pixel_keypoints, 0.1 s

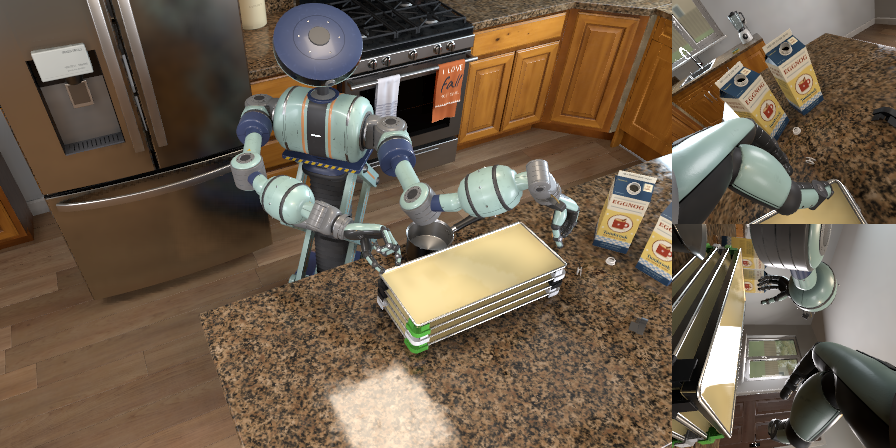R 130 100 1348, 40 85 -34, 87 -47 -15, 15, tips 15 26 124, 15 68 125, 6 44 74, -10 40 66. L 579 26 1435, 1 81 59, -90 27 -35, 30, tips 53 -19 120, 21 -63 125, 4 -64 126, -13 -64 122. Camera 1168, -2 -74 -67

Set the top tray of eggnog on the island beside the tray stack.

R531506510543573511559562510t500500500i500500500m500500500r500500500 L728466511t500500500i500499500m500500500r500500500
